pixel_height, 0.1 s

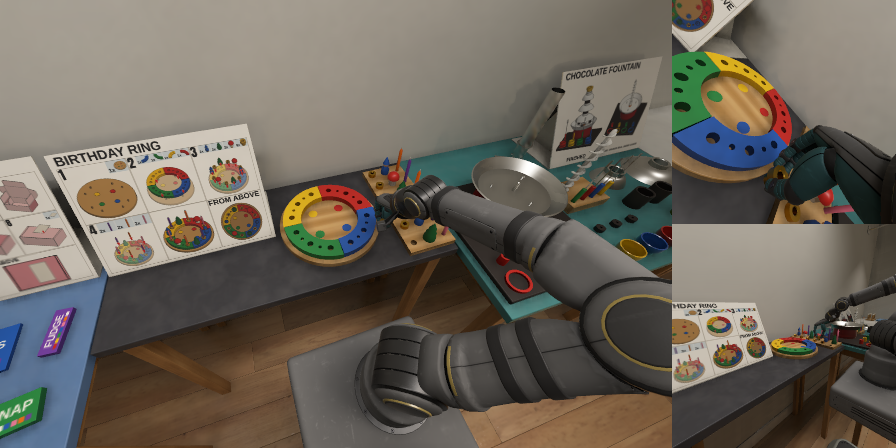R 119 534 441, 1 100 1, -31 0 95, 16, tips 13 24 104, 17 51 105, 3 53 105. Base. Camera 617, 0 78 63, 100 0 0

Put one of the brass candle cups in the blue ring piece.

R368219083500500500485t501514496i500493498m501495498 B500500500
